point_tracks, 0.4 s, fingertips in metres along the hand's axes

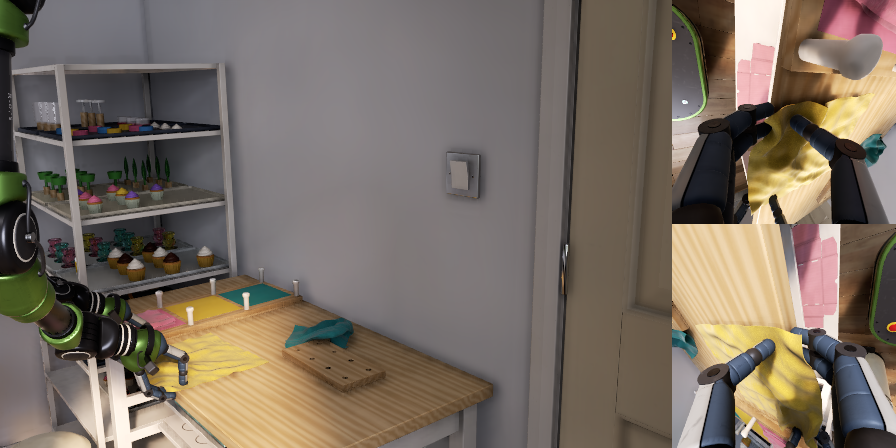R -328 329 1349, 41 75 52, -74 61 -29, 17, tips 0 -18 144, 12 15 145, -12 16 146. L -443 290 1497, 44 79 43, 63 -61 48, 17, tips 0 15 144, 12 -19 147, -12 -19 147. Base. Camera 1383, -3 -98 -21
0: (140.2, 346.4, 1.286)
1: (180.9, 378.8, 1.354)
2: (166.3, 391.0, 1.344)
3 thumb: (0.000, -0.018, 0.144)
4 index: (0.012, 0.015, 0.145)
5 middle: (-0.012, 0.016, 0.146)
10: (107.1, 312.8, 1.446)
11: (144.5, 346.2, 1.506)
12: (131.7, 357.8, 1.488)
13 thumb: (0.000, 0.015, 0.144)
14 index: (0.012, -0.019, 0.147)
15 middle: (-0.012, -0.019, 0.147)
base: (0.000, 0.000, 0.000)

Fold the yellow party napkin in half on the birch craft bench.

0: (140.8, 347.3, 1.287)
1: (180.6, 380.4, 1.354)
2: (167.5, 391.3, 1.345)
3 thumb: (0.000, -0.016, 0.144)
4 index: (0.012, 0.014, 0.145)
5 middle: (-0.012, 0.014, 0.145)
10: (108.7, 310.2, 1.447)
11: (146.0, 344.0, 1.507)
12: (131.3, 356.6, 1.486)
13 thumb: (0.000, 0.019, 0.145)
15 middle: (-0.012, -0.018, 0.147)
